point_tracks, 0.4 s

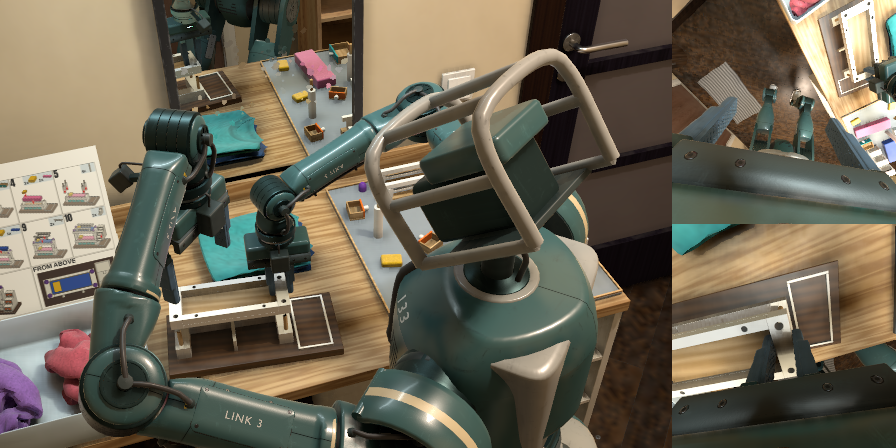R -101 114 1535, 2 75 66, 98 -13 12, 21. L -185 55 1121, 1 76 65, 45 -59 67, 110. Base. Camera 1205, -1 -76 -65
0: (275.4, 236.4, 1.456)
1: (268.5, 286.9, 1.532)
2: (291.1, 283.7, 1.538)
10: (184.8, 193.9, 1.043)
11: (223.0, 235.0, 1.165)
12: (167.9, 295.5, 1.078)
base: (0.000, 0.000, 0.000)

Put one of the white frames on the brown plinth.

0: (276.0, 238.5, 1.460)
1: (272.0, 288.4, 1.536)
2: (288.0, 286.1, 1.540)
10: (184.7, 194.1, 1.043)
11: (222.9, 235.1, 1.165)
12: (167.8, 295.6, 1.078)
